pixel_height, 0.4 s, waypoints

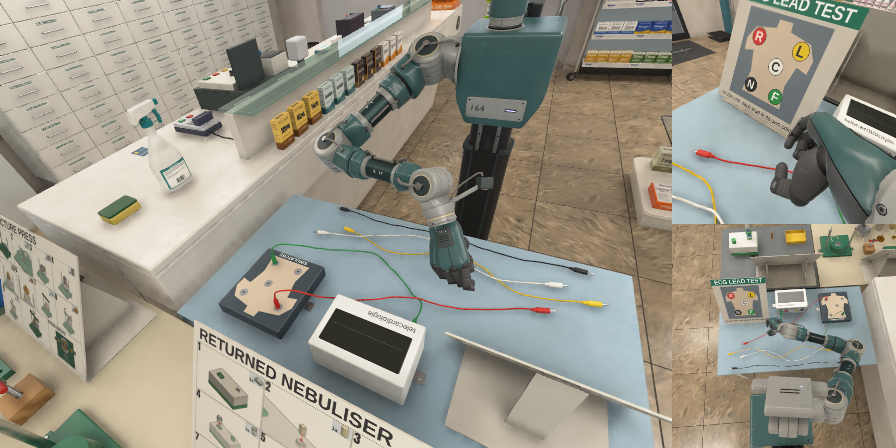R 224 573 439, 44 89 -12, -26 0 -97, 11, tips 17 29 106, 17 66 108, 7 43 74, -10 40 66, -22 39 59. Base. Camera 669, -8 66 75, 99 12 0

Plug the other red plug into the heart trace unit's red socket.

R532298042501490504501t500500500i500500500m500500500r500500500l501500500 B500500500
